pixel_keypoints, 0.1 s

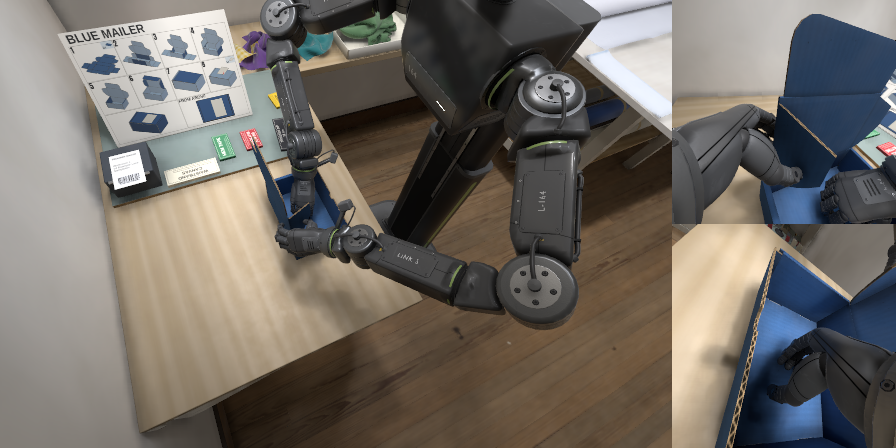R -82 -52 935, -9 30 95, 0 95 -30, 30, tips 13 17 104, 18 60 105, 3 61 106, -11 62 102, -23 63 92. L -99 2 753, -35 -33 88, 92 -28 26, 43, tips 10 -10 104, 18 -65 105, 3 -66 105, -11 -66 102, -23 -68 92. Base. Camera 1597, 9 -48 -87

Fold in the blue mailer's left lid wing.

R472450509471459510471489507t501499501i502519501m499505502r500500500 L465519501456488495438499498t503495500i500512500m500511500r500512500l500511500 B500500500
